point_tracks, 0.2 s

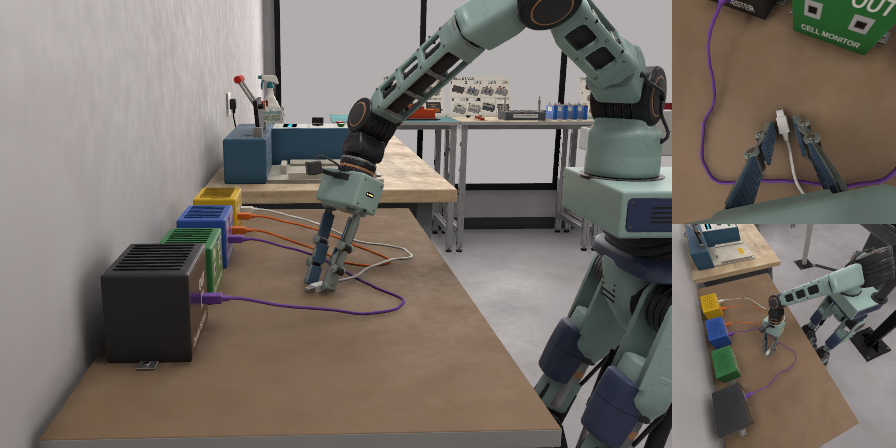R -23 88 1207, -31 95 -8, -69 -17 71, 32. Base. Camera 1244, 0 -97 -23
0: (343.1, 207.8, 1.216)
1: (331.8, 278.0, 1.188)
2: (311.3, 271.3, 1.225)
base: (0.000, 0.000, 0.000)

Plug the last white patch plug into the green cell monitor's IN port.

0: (343.3, 209.0, 1.216)
1: (331.7, 279.1, 1.189)
2: (311.3, 272.3, 1.226)
